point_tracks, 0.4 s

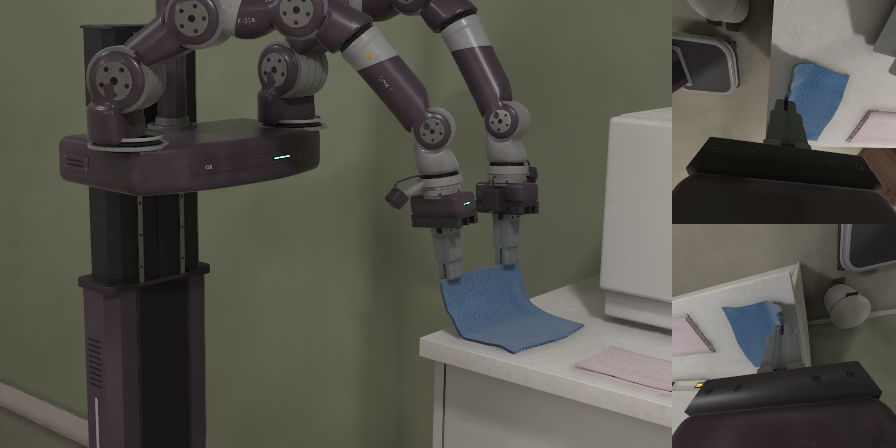R 179 73 1727, 13 98 15, -70 -2 72, 3. L 280 54 1819, 1 100 9, 70 6 -71, 3. Camera 1434, 1 -98 -21
0: (440.6, 194.3, 1.708)
1: (455.4, 270.0, 1.719)
2: (443.8, 269.2, 1.735)
10: (505.6, 183.3, 1.807)
11: (510.7, 256.6, 1.810)
12: (499.2, 255.4, 1.827)

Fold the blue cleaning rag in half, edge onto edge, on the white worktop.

0: (447.0, 201.0, 1.702)
1: (464.7, 276.7, 1.708)
2: (451.9, 276.5, 1.726)
10: (513.3, 189.5, 1.798)
11: (519.9, 263.1, 1.798)
12: (507.0, 262.0, 1.817)
